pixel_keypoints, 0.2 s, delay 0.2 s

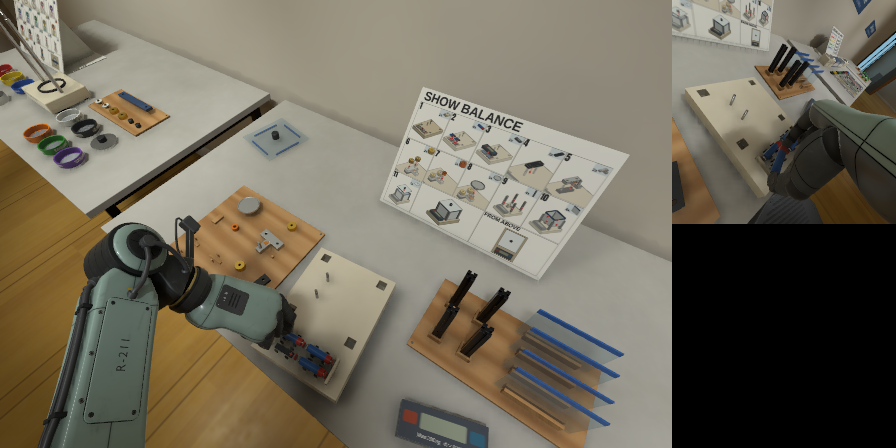R -125 180 571, 2 60 80, 98 13 -13, 28, tips 20 24 148, 19 89 150, 8 54 76, -14 52 67. Base. Camera 661, -3 -61 -79

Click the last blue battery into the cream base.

R425624494431658497447669492t501507499i501492499m500500500r500500500
